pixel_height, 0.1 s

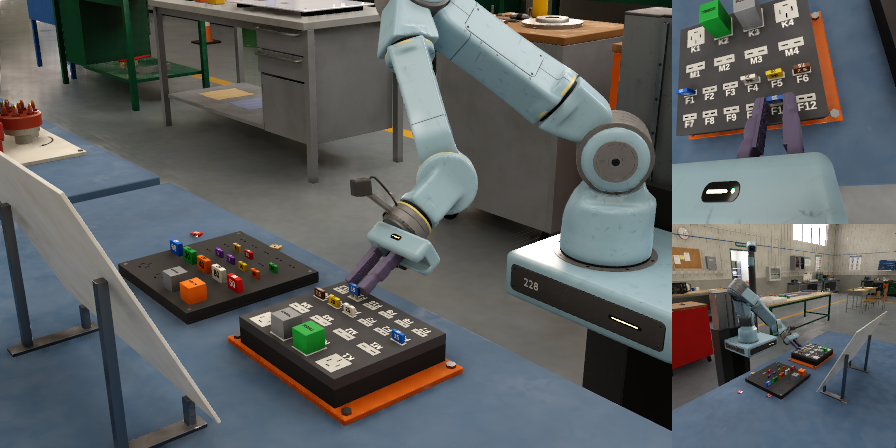R 19 469 1052, -67 54 -51, -60 0 80, 18. Base. Camera 537, -1 35 94, 100 2 0

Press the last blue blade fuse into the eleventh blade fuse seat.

R357282062500500500482 B500500500
